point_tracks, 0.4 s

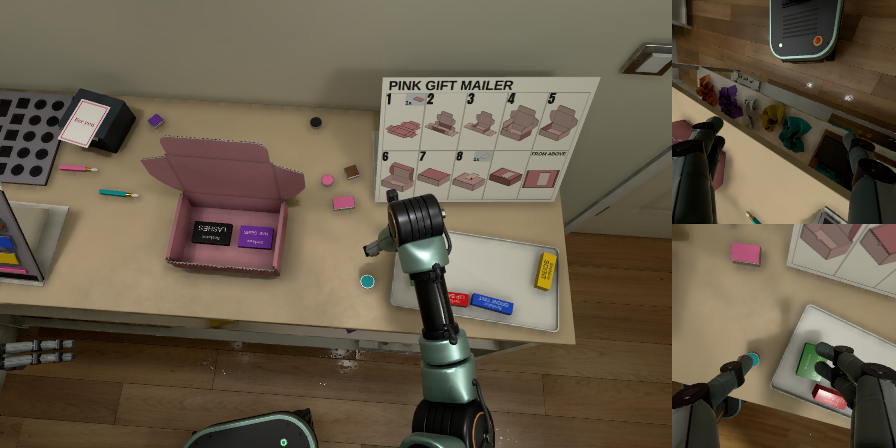R 119 42 929, 0 21 98, 95 -30 6, 67, tips 0 -43 146, 12 42 146, -12 42 147. L -561 256 881, 46 23 86, -87 30 38, 126, tips 0 75 145, 12 -74 147, -12 -74 147. Base. Camera 1004, 0 -34 -94
0: (403.0, 233.0, 0.811)
1: (373.7, 250.7, 0.926)
2: (414.8, 237.6, 0.931)
3: (0.000, -0.043, 0.146)
4: (0.012, 0.042, 0.146)
5: (-0.012, 0.042, 0.147)
10: (-31.0, 358.4, 0.778)
11: (17.2, 364.3, 0.909)
12: (65.5, 349.8, 0.853)
13: (0.000, 0.075, 0.145)
14: (0.012, -0.074, 0.147)
15: (-0.012, -0.074, 0.147)
base: (0.000, 0.000, 0.000)

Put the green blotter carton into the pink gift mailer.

0: (441.5, 241.8, 0.829)
1: (407.2, 259.2, 0.942)
2: (450.5, 260.4, 0.941)
4: (0.012, 0.042, 0.147)
10: (-30.9, 358.4, 0.778)
11: (17.2, 364.3, 0.909)
12: (65.6, 349.8, 0.853)
